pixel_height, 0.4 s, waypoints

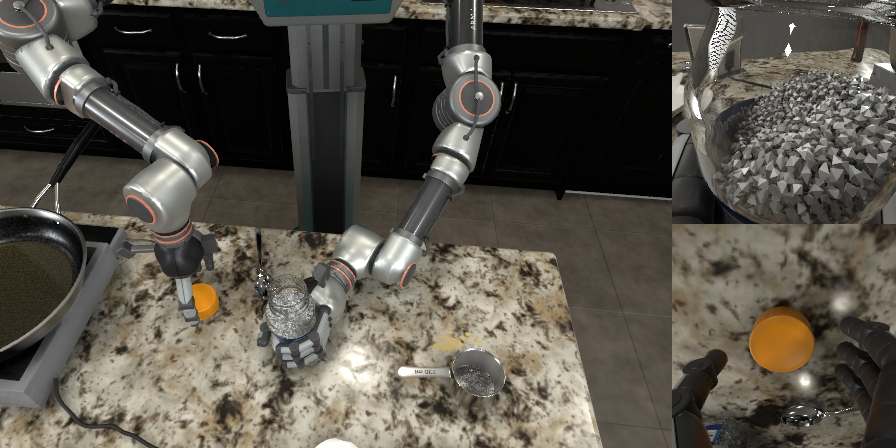R -250 708 498, 0 100 0, -14 0 99, 95, tips 0 -60 146, 23 54 147, 0 53 147, -23 53 147. L -93 705 381, -59 9 -80, -81 0 59, 23, tips 0 28 143, 23 -12 142, 0 -13 144, -23 -18 144. Base. Camera 757, 0 73 68, 100 0 0

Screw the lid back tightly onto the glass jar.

R197295025499500500489t500504500i500496500m500495500r500495500 L277346054501500499485t500472489i500506498m500513496r500511497 B500500500
